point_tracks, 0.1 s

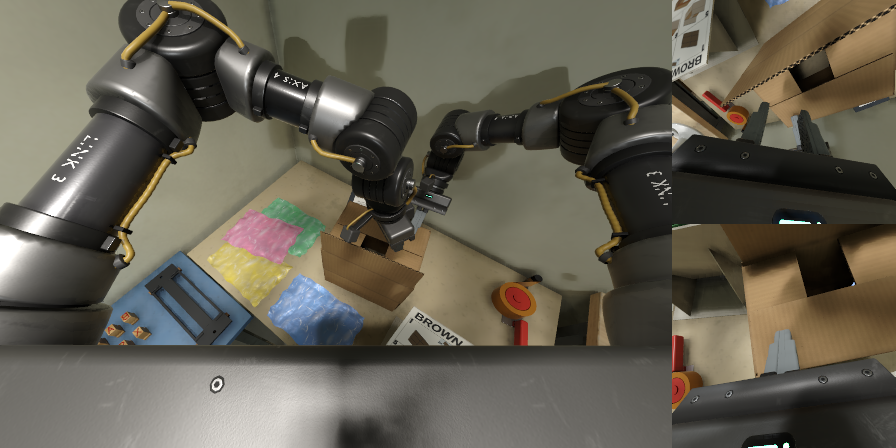R 218 20 638, -31 91 28, -89 -38 25, 0. L 128 31 508, 28 48 83, -33 -77 55, 40. Base. Head 0 56. Camera 784, 0 -56 -83
0: (429.6, 189.9, 0.604)
1: (415.0, 231.3, 0.635)
2: (408.1, 228.6, 0.640)
10: (386.8, 208.8, 0.408)
11: (385.5, 226.4, 0.524)
12: (397.9, 247.8, 0.491)
base: (0.000, 0.000, 0.000)
head: (0.001, 0.977)

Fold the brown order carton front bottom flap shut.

0: (429.5, 190.4, 0.606)
1: (414.9, 231.6, 0.638)
2: (408.1, 228.9, 0.643)
10: (388.4, 218.1, 0.397)
11: (394.0, 234.8, 0.509)
12: (401.0, 259.0, 0.475)
head: (0.004, 0.978)
